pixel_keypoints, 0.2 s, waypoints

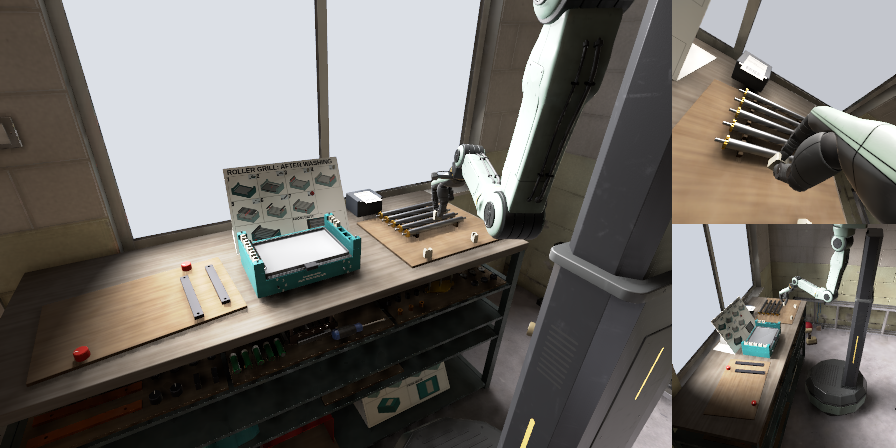R 362 -43 1243, 2 90 44, -11 -44 89, 0, tips 19 45 148, 22 68 149, 8 54 76, -13 52 67. Base. Camera 633, -1 -90 -44

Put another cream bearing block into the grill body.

R599432494597483491593478498t501506498i501494498m500500500r500500500 B500500500
